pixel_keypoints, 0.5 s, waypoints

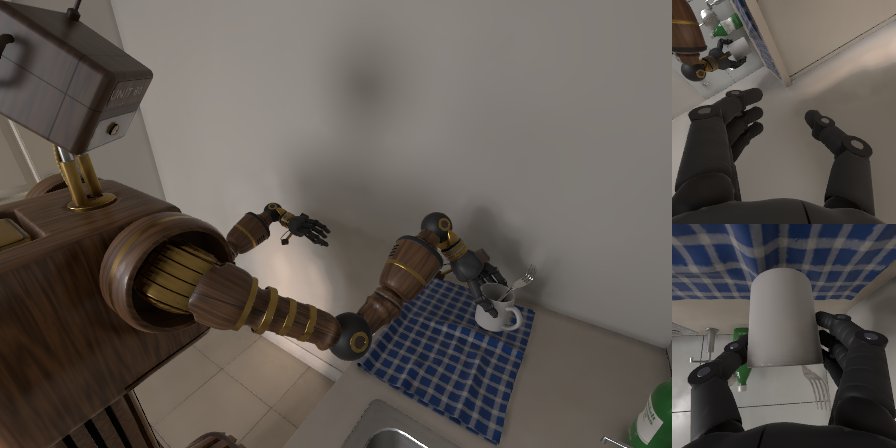R 398 190 808, 62 78 0, 49 -40 77, 72, tips 0 -46 145, 23 41 147, 0 44 147, -23 40 146. L -46 57 1188, 85 44 -29, 5 48 88, 49, tips 0 34 145, 23 -33 147, 0 -32 147, -23 -33 147. Camera 1569, -2 -89 -45

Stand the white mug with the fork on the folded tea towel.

R613548572639609588641584571t500529495i500482498m500484499r500485498 L460500500487528504486514496t500500500i500500500m500500500r500500500
